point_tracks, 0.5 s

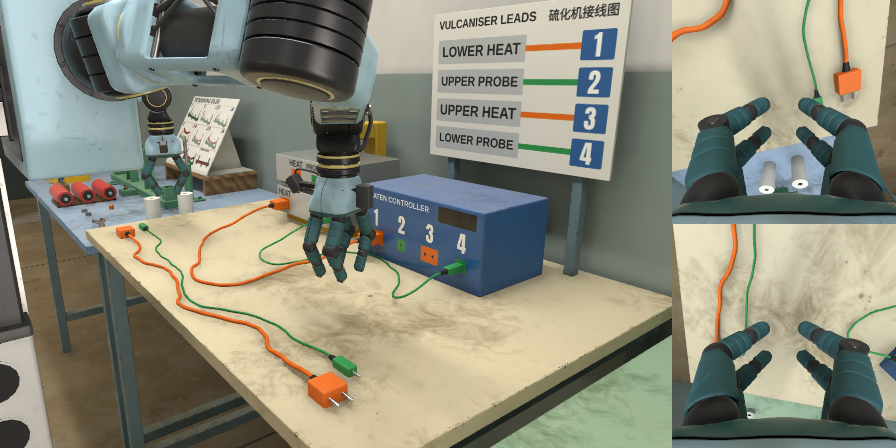R 6 59 786, 2 96 28, 58 -23 78, 29, tips 19 -22 131, 19 23 131, -19 23 131, -19 -22 131. L -413 -87 1330, 2 96 27, -95 10 -29, 28, tips 19 22 131, 19 -22 131, -19 -23 131, -19 22 131. Base. Camera 375, -1 -96 -27
0: (337.7, 182.6, 0.752)
1: (329.1, 268.9, 0.767)
2: (348.3, 259.0, 0.805)
3: (0.019, -0.022, 0.131)
4: (0.019, 0.023, 0.131)
5: (-0.019, 0.023, 0.131)
6: (-0.019, -0.022, 0.131)
10: (161.4, 138.6, 1.297)
11: (156.4, 188.5, 1.323)
12: (176.9, 186.8, 1.337)
13: (0.019, 0.022, 0.131)
14: (0.019, -0.022, 0.131)
15: (-0.019, -0.023, 0.131)
16: (-0.019, 0.022, 0.131)
base: (0.000, 0.000, 0.000)

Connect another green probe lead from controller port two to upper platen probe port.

0: (328.1, 222.9, 0.674)
1: (314.9, 316.4, 0.693)
2: (343.7, 306.7, 0.720)
3: (0.019, -0.021, 0.131)
4: (0.019, 0.022, 0.131)
5: (-0.019, 0.022, 0.131)
10: (137.3, 153.5, 1.293)
11: (133.2, 203.9, 1.313)
12: (152.7, 201.0, 1.338)
14: (0.019, -0.021, 0.131)
15: (-0.019, -0.021, 0.131)
16: (-0.019, 0.021, 0.131)
